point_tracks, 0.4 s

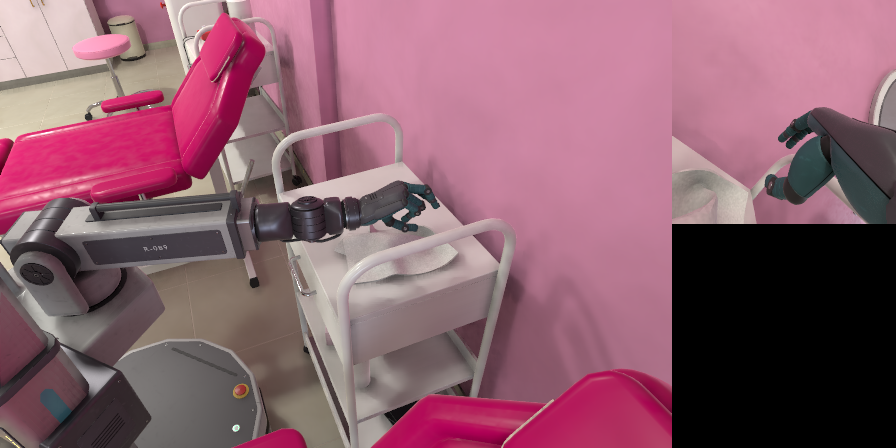R 174 -20 903, 83 41 37, 54 -75 -38, 50, tips 15 15 122, 24 80 123, 6 80 123, -8 31 79, -18 33 71. Camera 1453, -7 -77 -63
0: (373.4, 187.3, 0.858)
1: (410.6, 226.2, 0.917)
2: (431.8, 200.1, 0.890)
3: (0.015, 0.015, 0.122)
4: (0.024, 0.080, 0.123)
5: (0.006, 0.080, 0.123)
6: (-0.008, 0.031, 0.079)
7: (-0.018, 0.033, 0.071)

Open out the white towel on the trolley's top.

0: (369.9, 187.3, 0.841)
1: (401.5, 230.0, 0.906)
2: (422.5, 202.2, 0.896)
6: (-0.009, 0.030, 0.078)
